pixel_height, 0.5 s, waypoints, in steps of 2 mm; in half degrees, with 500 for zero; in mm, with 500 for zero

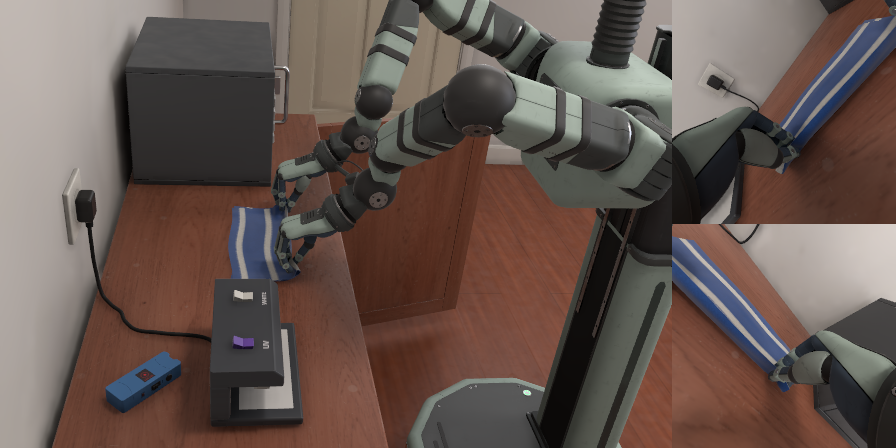R -46 686 1221, -22 98 -1, -97 -22 -7, 0, tips 12 33 106, 14 43 106, 4 42 106, -11 38 102. L -27 687 1032, -20 98 -1, 98 21 6, 0, tips 13 -32 105, 19 -42 106, 3 -41 106, -10 -38 103. Camera 1512, 4 51 86, 100 -8 0

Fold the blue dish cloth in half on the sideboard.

R287207410500500500500t501512496i502493497m499500499r499505501 L292262410500500500500t501491497i498503499m500499499r499495500
